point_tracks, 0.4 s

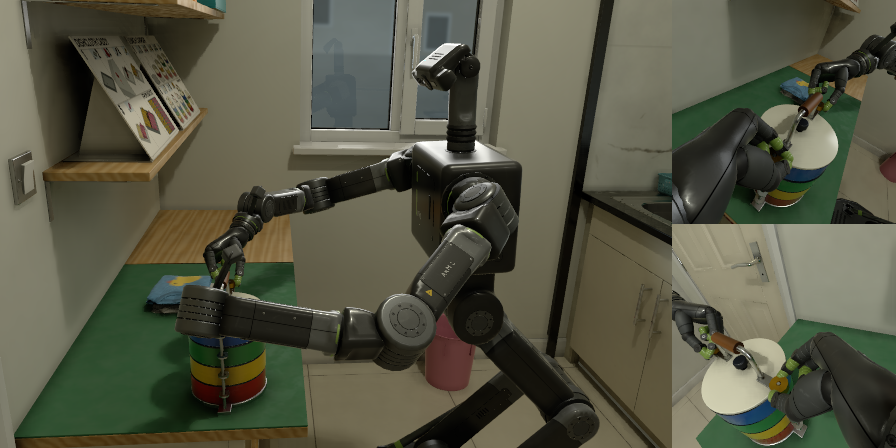R -229 124 1225, 27 84 -47, -92 9 -37, 7, tips 17 30 124, 17 59 125, 7 45 63, -10 43 56, -21 42 51. L -198 176 1063, 41 42 81, 83 21 -52, 0, tips 12 -44 122, 18 -49 122, 7 -44 64, -10 -43 57, -22 -41 52. Base. Camera 700, 3 -95 -31
0: (217.7, 233.6, 1.281)
1: (233.7, 280.5, 1.229)
2: (221.2, 282.1, 1.220)
3: (0.017, 0.030, 0.124)
4: (0.017, 0.059, 0.125)
5: (0.007, 0.045, 0.063)
6: (-0.010, 0.043, 0.056)
7: (-0.021, 0.042, 0.051)
10: (188.0, 297.9, 0.966)
11: (232.0, 319.7, 1.058)
12: (224.1, 316.5, 1.069)
13: (0.012, -0.044, 0.122)
14: (0.018, -0.049, 0.122)
15: (0.007, -0.044, 0.064)
16: (-0.010, -0.043, 0.057)
17: (-0.022, -0.041, 0.052)
base: (0.000, 0.000, 0.000)

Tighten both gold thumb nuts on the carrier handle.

0: (216.4, 233.2, 1.284)
1: (230.8, 280.2, 1.231)
2: (221.4, 281.4, 1.224)
3: (0.014, 0.048, 0.118)
4: (0.019, 0.044, 0.119)
7: (-0.021, 0.041, 0.051)
10: (186.2, 300.0, 0.965)
11: (235.3, 323.6, 1.051)
12: (217.4, 316.7, 1.074)
13: (0.015, -0.022, 0.124)
14: (0.014, -0.080, 0.125)
15: (0.006, -0.043, 0.071)
16: (-0.010, -0.041, 0.065)
17: (-0.021, -0.040, 0.059)
